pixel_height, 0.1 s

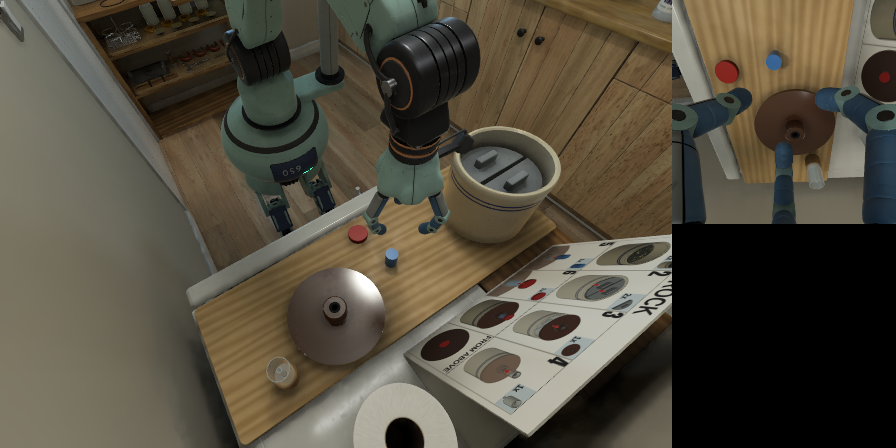R 75 428 297, 0 100 1, -3 1 -100, 61, tips 0 -39 147, 33 19 147, -33 19 147. Base. Camera 647, -6 83 56, 100 8 0

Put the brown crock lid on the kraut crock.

R380235206499510501503t500498500i502501500m498501500 B500500500
